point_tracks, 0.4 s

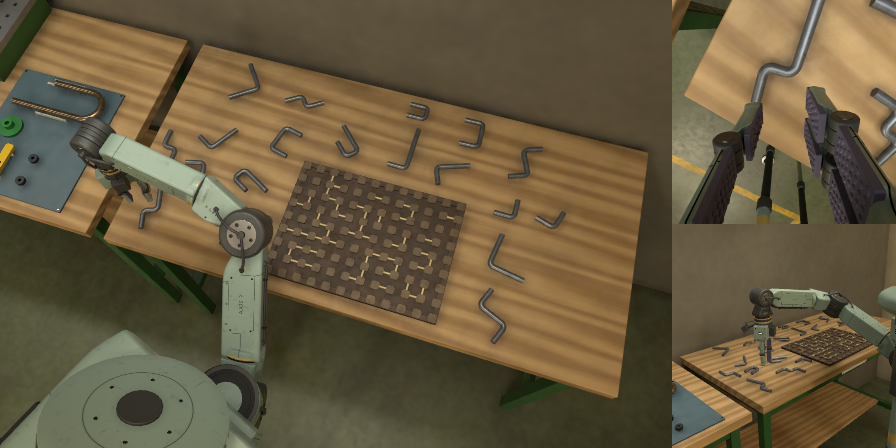R -481 -74 1360, 3 39 92, 95 -29 9, 33. Base. Camera 1332, -3 -39 -92
0: (117.0, 168.6, 1.250)
1: (125.4, 195.7, 1.358)
2: (147.2, 189.5, 1.363)
base: (0.000, 0.000, 0.000)

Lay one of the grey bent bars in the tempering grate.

0: (122.4, 162.6, 1.269)
1: (130.4, 187.3, 1.380)
2: (152.0, 185.8, 1.379)
